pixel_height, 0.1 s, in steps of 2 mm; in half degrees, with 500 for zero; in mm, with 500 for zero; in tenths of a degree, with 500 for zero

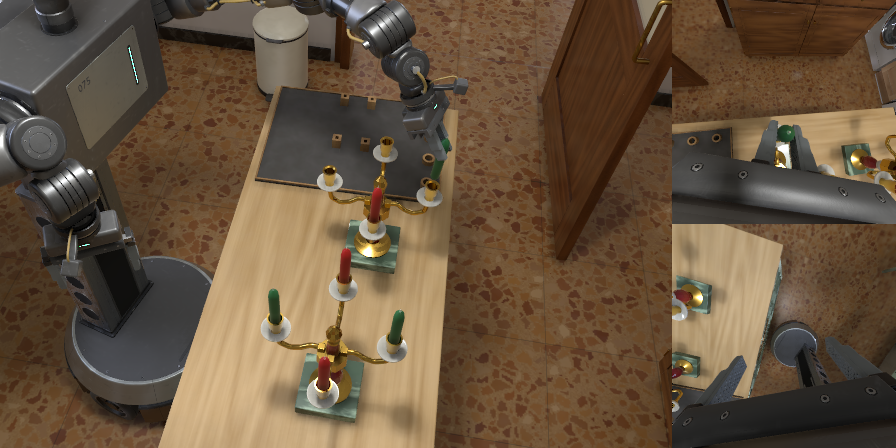R -363 960 629, 0 100 0, -94 0 -34, 110. L 257 996 965, 46 85 -24, -44 -1 -90, 18. Base. Camera 2200, 3 79 61, 100 -4 0

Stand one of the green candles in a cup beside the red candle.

R098270620500500500500 L441152598499500500497 B500500500
